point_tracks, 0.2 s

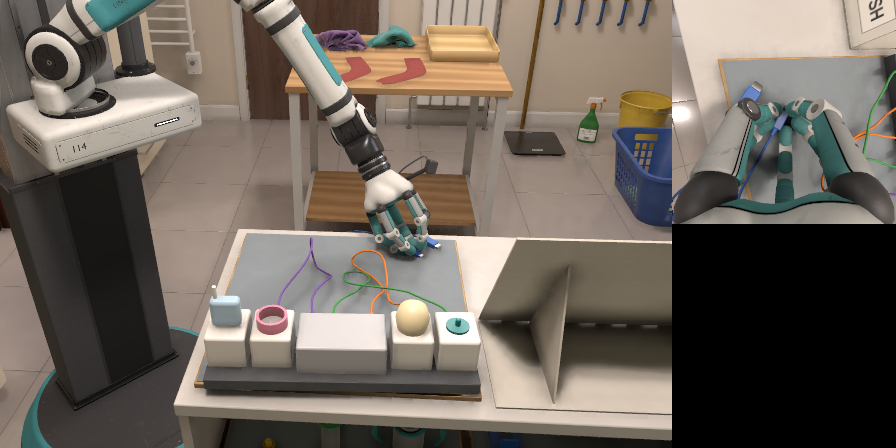R 148 40 1218, 46 89 3, -84 44 -33, 19, tips 0 -16 147, 16 -5 147, 10 14 147, -9 17 145, -18 -9 145. Base. Camera 1560, 0 -85 -53
0: (383.8, 187.7, 1.214)
1: (420.6, 239.1, 1.224)
2: (404.2, 248.4, 1.211)
3: (0.000, -0.016, 0.147)
4: (0.016, -0.005, 0.147)
5: (0.010, 0.014, 0.147)
6: (-0.009, 0.017, 0.145)
7: (-0.018, -0.009, 0.145)
base: (0.000, 0.000, 0.000)

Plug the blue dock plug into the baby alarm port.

0: (383.4, 188.3, 1.215)
1: (419.4, 240.1, 1.225)
2: (404.4, 248.5, 1.213)
3: (0.000, -0.014, 0.146)
4: (0.013, -0.004, 0.146)
5: (0.008, 0.011, 0.145)
6: (-0.011, 0.015, 0.145)
7: (-0.018, -0.006, 0.145)
